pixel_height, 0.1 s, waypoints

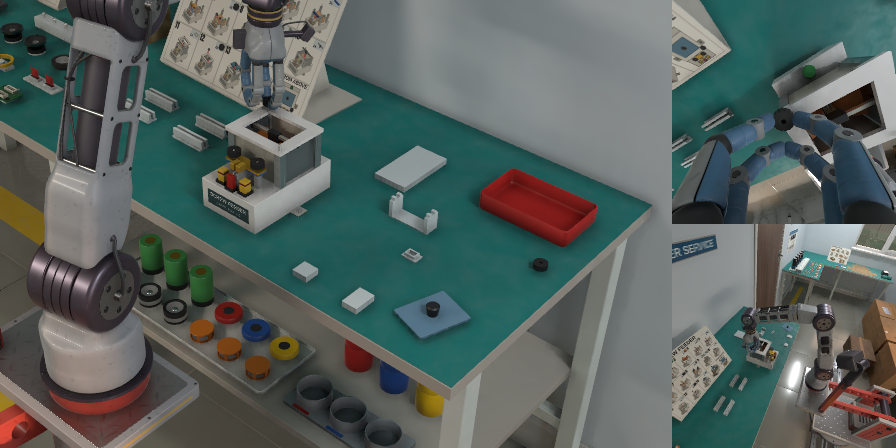R -114 946 1651, -7 100 -3, 34 0 -94, 17, tips 17 -16 146, 18 17 146, -18 5 142, -18 -4 142. Base. Camera 1100, 1 59 80, 100 -2 0

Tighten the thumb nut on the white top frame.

R259097153500507500486t501533481i498456471m500469477r500532476 B500500500
